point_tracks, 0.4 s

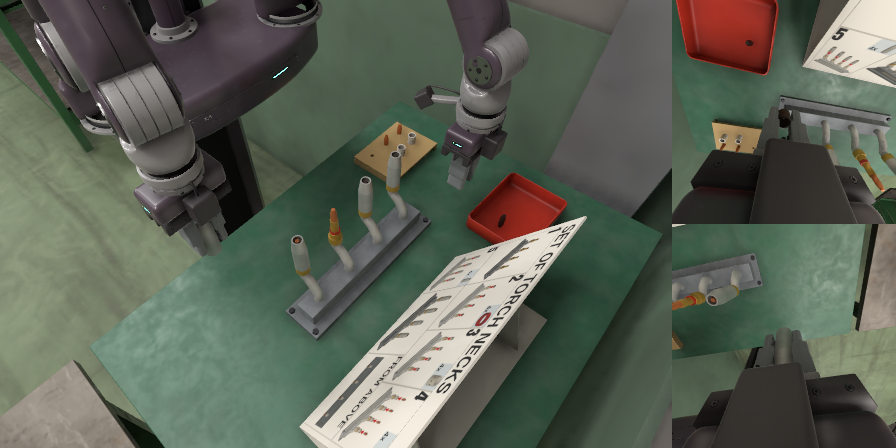R -177 18 596, 5 60 80, -67 61 -42, 25. L 215 -82 745, 3 59 80, -68 61 -42, 17. Base. Camera 1581, -5 -60 -80
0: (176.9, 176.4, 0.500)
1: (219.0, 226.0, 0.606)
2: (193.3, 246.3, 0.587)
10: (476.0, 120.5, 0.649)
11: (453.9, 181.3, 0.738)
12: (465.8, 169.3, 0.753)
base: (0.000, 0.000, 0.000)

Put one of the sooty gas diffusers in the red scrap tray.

0: (177.0, 176.1, 0.500)
1: (215.9, 228.2, 0.603)
2: (196.5, 243.4, 0.589)
10: (505.1, 141.3, 0.716)
11: (483.5, 193.7, 0.806)
12: (491.8, 184.7, 0.818)
